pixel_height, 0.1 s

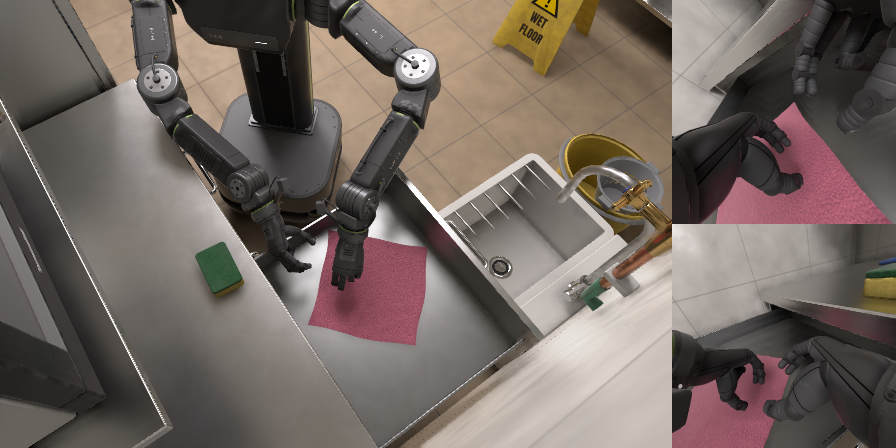R -61 1054 432, 79 60 -16, -20 0 -98, 44, tips 13 11 104, 20 68 105, 5 68 105, -9 34 55, -18 33 50. L 12 1105 407, 0 100 0, 19 0 98, 36, tips 13 -14 104, 20 -63 105, 5 -63 105, -8 -33 55, -18 -32 50. Camera 1141, 0 90 43, 100 0 0

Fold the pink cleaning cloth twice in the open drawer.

R307253086500500500501t500500500i500500500m500500500r500500500l500500500 L339272034500500500499t500500500i500500500m500500500r500500500l500500500
